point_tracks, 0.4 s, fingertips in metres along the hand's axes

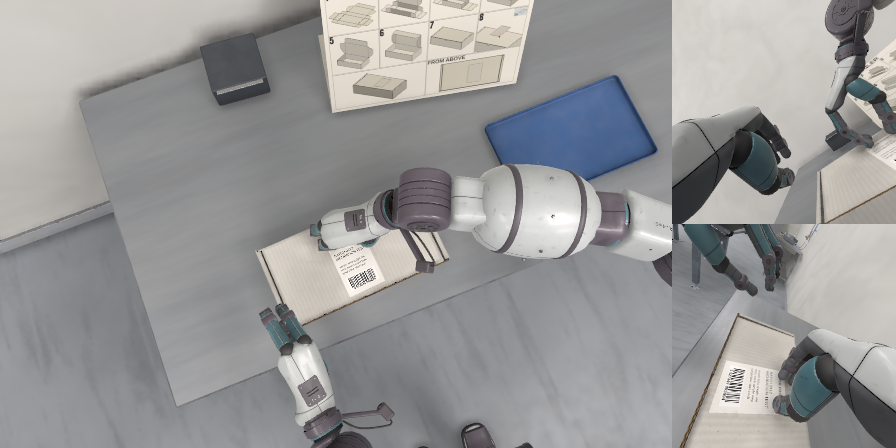R 19 30 990, -1 17 99, -100 6 -2, 28, tips 21 34 153, 30 82 155, 6 82 154. L -94 170 889, -44 -51 74, 25 72 65, 18, tips 21 -38 153, 30 -77 155, 5 -77 155. Base. Camera 1079, 0 -18 -98
0: (346.6, 228.9, 0.871)
1: (357.2, 237.9, 0.990)
2: (332.6, 239.5, 0.989)
3 thumb: (0.021, 0.034, 0.153)
4 index: (0.030, 0.082, 0.155)
5 middle: (0.006, 0.082, 0.154)
10: (308.9, 370.4, 0.801)
11: (284.4, 327.2, 0.902)
12: (277.3, 314.2, 0.877)
13 thumb: (0.021, -0.038, 0.153)
14 index: (0.030, -0.077, 0.155)
15 middle: (0.005, -0.077, 0.155)
base: (0.000, 0.000, 0.000)

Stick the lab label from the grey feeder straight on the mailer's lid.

0: (344.7, 223.2, 0.873)
1: (355.5, 232.9, 0.992)
2: (330.8, 234.5, 0.991)
4 index: (0.031, 0.083, 0.155)
10: (309.1, 369.9, 0.801)
11: (284.5, 327.0, 0.902)
12: (277.3, 313.8, 0.878)
13 thumb: (0.021, -0.039, 0.153)
